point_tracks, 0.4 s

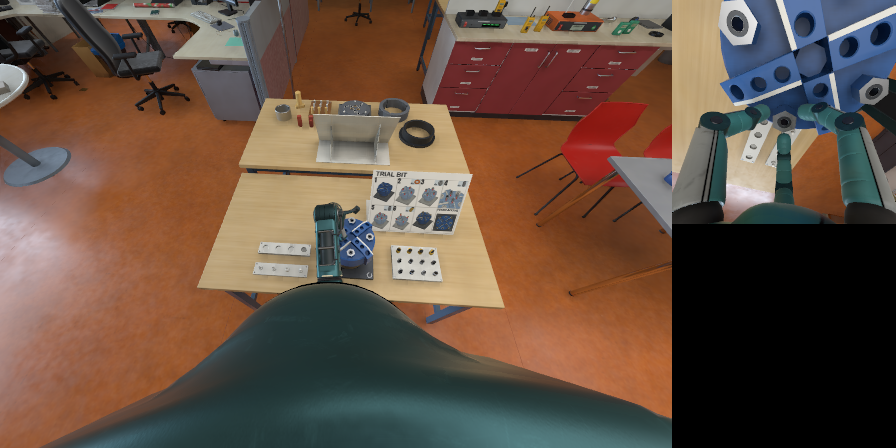R -13 39 873, 0 53 85, -18 84 -52, 39, tips 0 -28 152, 24 14 152, -24 14 152. Camera 961, 0 -53 -85
0: (331.0, 215.9, 0.771)
1: (333.0, 226.6, 0.888)
2: (330.1, 239.5, 0.858)
3: (0.000, -0.028, 0.152)
4: (0.024, 0.014, 0.152)
5: (-0.024, 0.014, 0.152)

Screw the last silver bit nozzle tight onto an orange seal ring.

0: (331.2, 216.2, 0.774)
1: (332.9, 226.7, 0.891)
2: (330.5, 239.8, 0.860)
3: (0.000, -0.028, 0.153)
4: (0.025, 0.014, 0.153)
5: (-0.024, 0.013, 0.152)
